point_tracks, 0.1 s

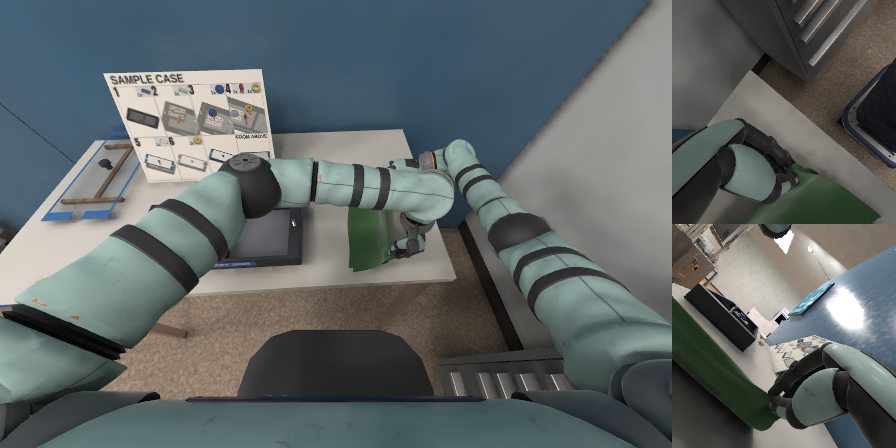R 137 -120 664, -58 45 68, -82 -34 -47, 0, tips 13 36 103, 18 45 105, 3 44 104. L 134 70 540, -58 45 68, -82 -31 -49, 0, tips 12 -38 102, 17 -49 105, 4 -47 104. Base. Head 0 52. Camera 1395, 0 -55 -84
0: (414.5, 155.9, 0.582)
1: (383.7, 183.8, 0.669)
2: (378.8, 180.9, 0.659)
3: (0.013, 0.036, 0.103)
4: (0.018, 0.045, 0.105)
5: (0.003, 0.044, 0.104)
10: (434.7, 230.7, 0.458)
11: (387.9, 250.9, 0.535)
12: (393.7, 253.0, 0.545)
13: (0.012, -0.038, 0.102)
14: (0.017, -0.049, 0.105)
15: (0.004, -0.047, 0.104)
base: (0.000, 0.000, 0.000)
head: (-0.002, 0.901)

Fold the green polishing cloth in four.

0: (417.2, 158.6, 0.590)
1: (386.5, 185.9, 0.677)
2: (381.7, 183.0, 0.667)
3: (0.015, 0.050, 0.096)
4: (0.017, 0.034, 0.100)
5: (0.004, 0.041, 0.103)
10: (437.6, 233.4, 0.467)
11: (391.2, 252.8, 0.544)
12: (396.9, 254.8, 0.553)
13: (0.015, -0.051, 0.096)
14: (0.016, -0.036, 0.100)
15: (0.004, -0.043, 0.103)
